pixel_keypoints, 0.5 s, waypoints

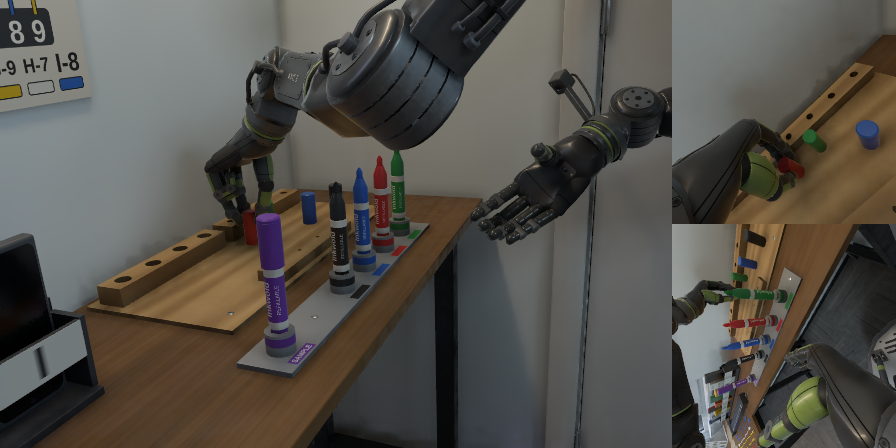R 211 -46 766, -68 19 -71, -44 67 60, 96, tips 15 -12 123, 21 106 124, 4 106 125, -13 107 122, -28 104 102. L -124 -12 905, 6 95 30, 82 12 -55, 14, tips 15 -30 124, 24 -59 126, 6 -60 125, -10 -42 57, -22 -42 51. Camera 1045, -6 -95 -30

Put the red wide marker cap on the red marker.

R712423500700390500643489500t500500500 L402319485416447490405445482t501484494i498509497m500508496r500499499l500500499
